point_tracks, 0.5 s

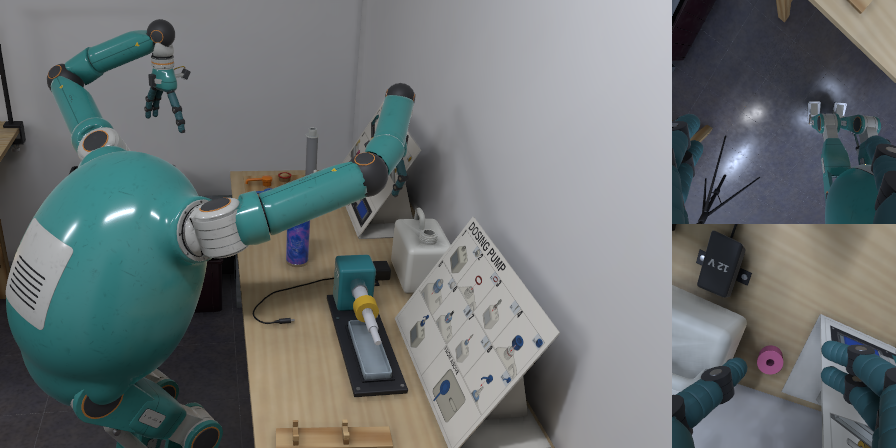R 128 -102 1804, -11 87 48, -59 -45 67, 59, tips 0 -38 145, 12 38 146, -12 38 147. L -467 -286 1920, -6 88 46, 70 37 -61, 126, tips 0 75 145, 12 -74 147, -12 -74 147. Base. Camera 938, 6 -88 -46
0: (391.9, 140.7, 1.746)
1: (394.6, 190.1, 1.778)
2: (375.2, 177.4, 1.831)
3: (0.000, -0.038, 0.145)
4: (0.012, 0.038, 0.146)
5: (-0.012, 0.038, 0.147)
10: (162.6, 76.0, 1.864)
11: (180.2, 126.3, 1.876)
12: (150.8, 111.7, 1.965)
13: (0.000, 0.075, 0.145)
14: (0.012, -0.074, 0.147)
15: (-0.012, -0.074, 0.147)
base: (0.000, 0.000, 0.000)

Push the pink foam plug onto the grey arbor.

0: (392.8, 152.8, 1.774)
1: (405.3, 199.5, 1.805)
2: (379.5, 192.8, 1.848)
3: (0.000, -0.039, 0.145)
4: (0.012, 0.037, 0.146)
10: (162.8, 75.9, 1.865)
11: (180.4, 126.3, 1.876)
12: (150.9, 111.7, 1.965)
